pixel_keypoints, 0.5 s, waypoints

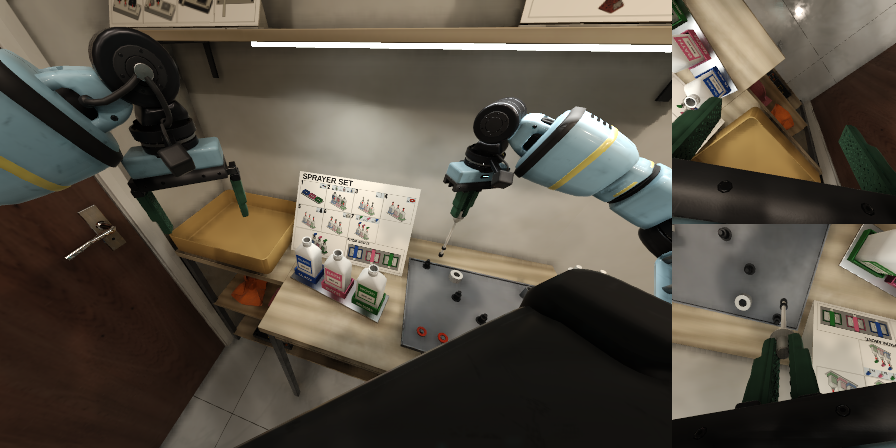R 301 -31 546, 0 77 64, -99 10 -12, 11. L -220 -13 382, 0 76 65, -93 24 -28, 110. Base. Camera 641, 0 -76 -65

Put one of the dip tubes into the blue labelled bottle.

R548389510545460508537460510 L338384501 B500500500
